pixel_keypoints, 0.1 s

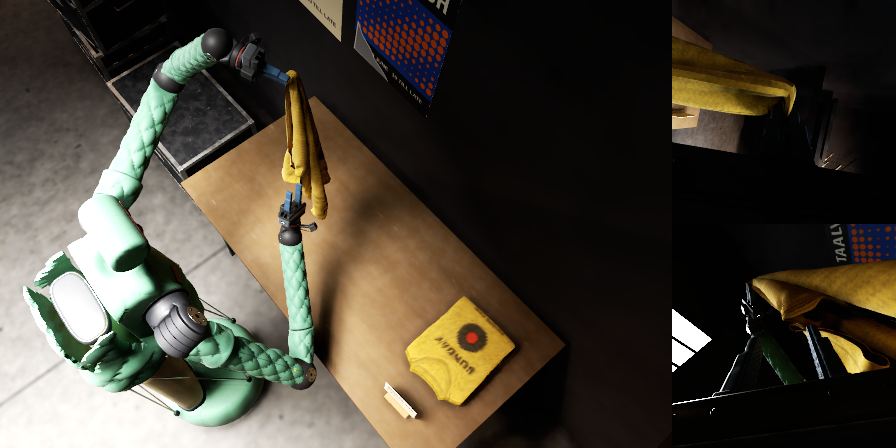R -145 -115 1933, 12 -78 -61, 50 -49 72, 50. L -143 -402 1549, 89 45 3, 15 -23 -96, 5. Base. Camera 2184, -3 -44 -90

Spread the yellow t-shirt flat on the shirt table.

R455480499452445499463432499 L409254500448281502448285497 B500500500
